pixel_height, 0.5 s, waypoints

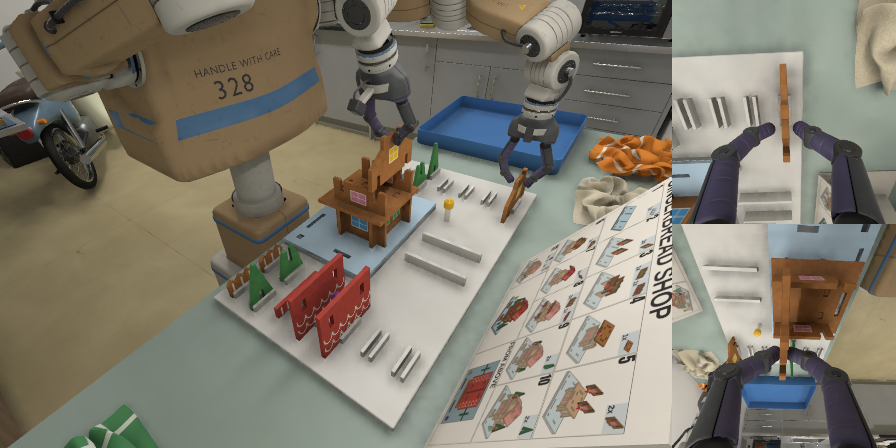R 84 281 614, 20 94 26, -78 -1 62, 1, tips 0 -10 145, 0 8 145. L 381 438 698, 0 100 0, 78 0 -62, 20, tips 0 19 146, 0 -18 146. Base. Camera 528, -4 61 79, 100 7 0

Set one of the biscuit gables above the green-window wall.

R391138242500500500499t500520489i500472483 L519178090500500500501t500500500i500500500 B500500500
